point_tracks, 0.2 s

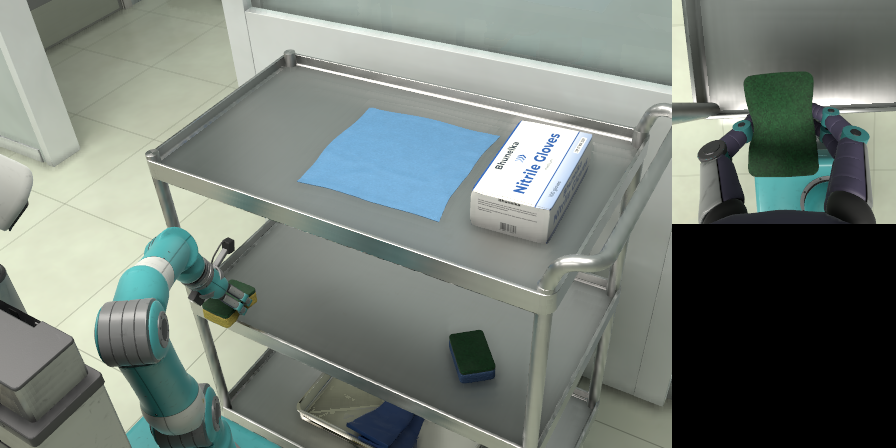R -203 148 1484, 33 44 84, 83 29 -48, 47, tips 0 -32 122, 10 29 123, -10 30 123. Camera 1604, -10 -77 -63
0: (200.5, 276.2, 1.384)
1: (217.0, 293.9, 1.500)
2: (243.4, 305.6, 1.468)
3: (0.000, -0.032, 0.122)
4: (0.010, 0.029, 0.123)
5: (-0.010, 0.030, 0.123)

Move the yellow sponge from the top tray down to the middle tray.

0: (217.3, 268.1, 1.419)
1: (235.6, 285.3, 1.533)
2: (256.2, 294.0, 1.509)
3: (0.000, -0.028, 0.122)
4: (0.010, 0.025, 0.123)
5: (-0.010, 0.027, 0.123)
